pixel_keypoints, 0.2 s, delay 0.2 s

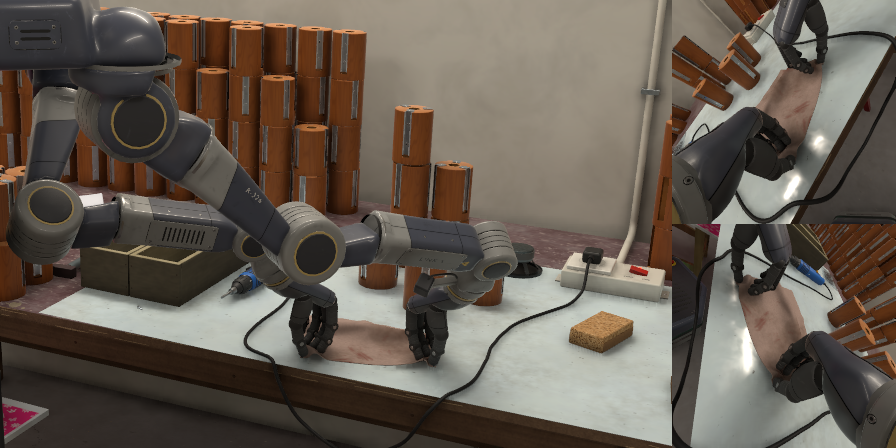R 145 206 1698, 0 94 33, -58 -27 76, 11, tips 15 33 124, 21 60 125, 4 58 126, -12 58 122, -28 59 109. L -38 195 1710, -4 95 30, -77 16 -61, 15, tips 15 -30 124, 21 -61 125, 4 -59 125, -12 -58 122, -28 -60 110. Camera 718, 4 -95 -30

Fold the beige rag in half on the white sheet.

R589590503591697505583691500t500506500i500492500m500490500r500490500l501490500 L480579503472685505483681500t500493501i501507501m500507500r500510500l501510500
